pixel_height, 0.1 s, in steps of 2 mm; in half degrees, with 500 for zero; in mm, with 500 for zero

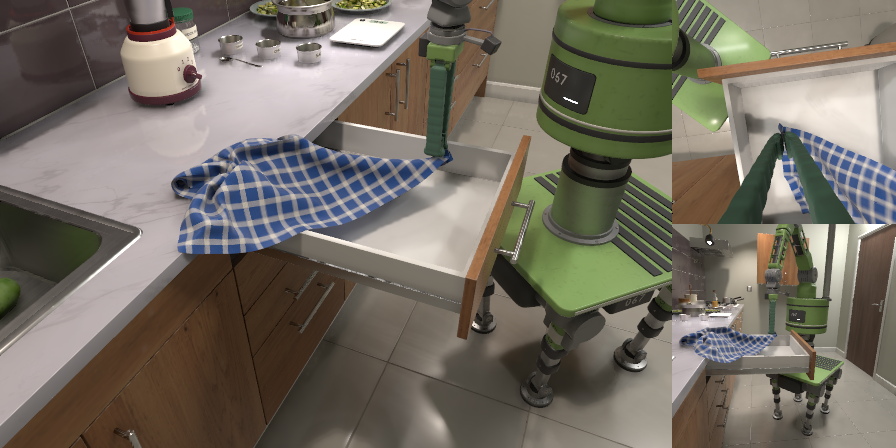R 187 549 974, -1 100 0, -43 0 -90, 2. Camera 1440, -2 61 79, 100 4 0

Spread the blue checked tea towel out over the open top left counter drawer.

R453156431499500499503
